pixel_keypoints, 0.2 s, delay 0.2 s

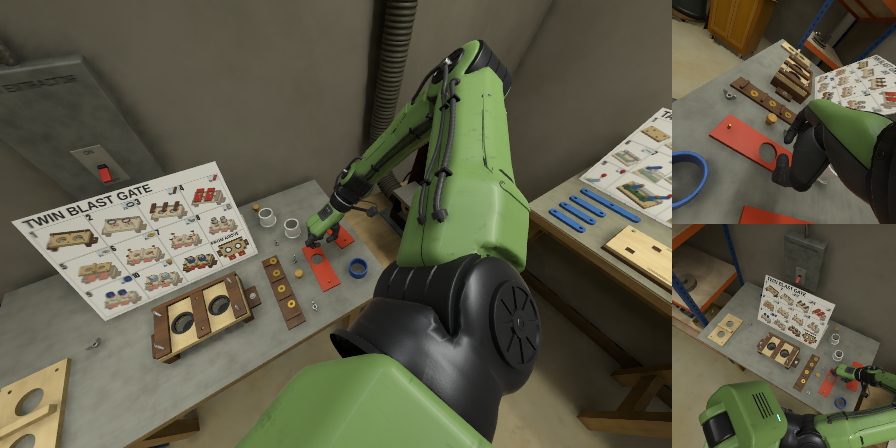R -39 60 681, -4 64 77, -88 33 -33, 9, tips 17 30 106, 18 64 108, 6 43 74, -10 40 66. Base. Head -49 52. Camera 641, 0 -62 -78

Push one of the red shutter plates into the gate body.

R486505561490538552482543553t500500500i500500500m499500499r500500500 B500500500
